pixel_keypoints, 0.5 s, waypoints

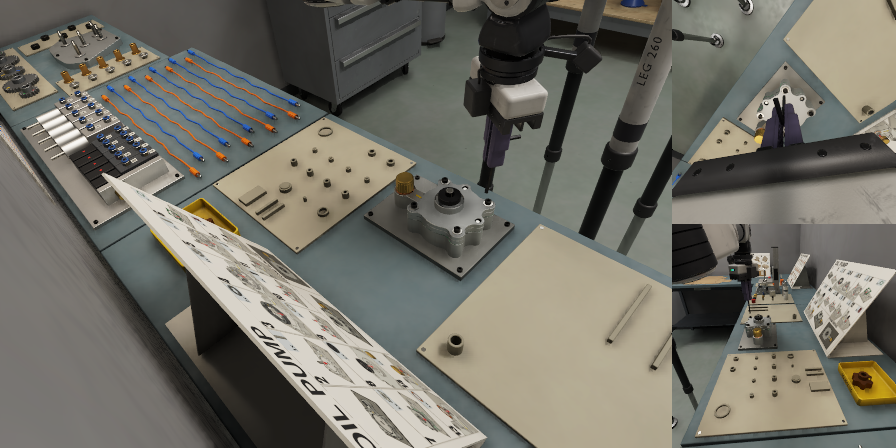R 217 -95 600, 12 69 71, 15 69 -70, 4. Base. Camera 527, -13 -69 -71

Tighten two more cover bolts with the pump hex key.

R670289513652401508660413515 B499500500
